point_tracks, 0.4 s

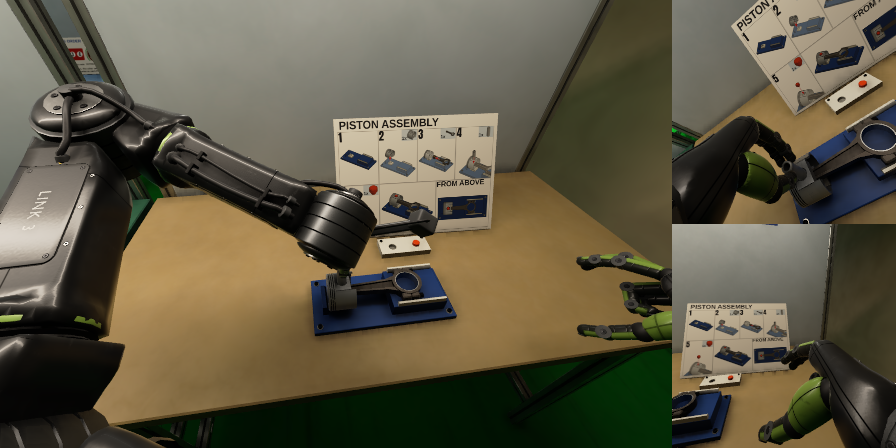R 369 104 387, -52 14 84, 35 -87 36, 86, tips 15 -4 125, 24 97 126, 6 97 126, -10 40 66, -21 39 59. L 11 73 477, 5 72 69, 13 68 -72, 10, tips 15 -32 124, 24 -57 126, 6 -58 125, -10 -43 56, -22 -42 51. Base. Head 18 41. Camera 500, 0 -75 -66
0: (737.3, 304.0, 0.286)
1: (588.9, 331.4, 0.368)
2: (589.4, 261.1, 0.406)
3: (0.015, -0.004, 0.125)
4: (0.024, 0.097, 0.126)
5: (0.006, 0.097, 0.126)
6: (-0.010, 0.040, 0.066)
7: (-0.021, 0.039, 0.059)
10: (338.4, 214.0, 0.394)
11: (342.4, 270.7, 0.466)
12: (339.9, 257.4, 0.488)
13: (0.015, -0.032, 0.124)
14: (0.024, -0.057, 0.126)
15: (0.006, -0.058, 0.125)
16: (-0.010, -0.043, 0.056)
17: (-0.022, -0.042, 0.051)
base: (0.000, 0.000, 0.000)
head: (0.322, 0.719)

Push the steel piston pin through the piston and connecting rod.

0: (737.3, 304.0, 0.285)
1: (588.9, 331.4, 0.368)
2: (589.4, 261.1, 0.406)
3: (0.015, -0.003, 0.125)
4: (0.024, 0.098, 0.125)
10: (338.7, 219.5, 0.400)
11: (342.2, 272.3, 0.476)
12: (340.5, 263.4, 0.490)
13: (0.016, -0.044, 0.121)
14: (0.022, -0.049, 0.123)
15: (0.006, -0.053, 0.123)
17: (-0.021, -0.041, 0.051)
head: (0.320, 0.718)
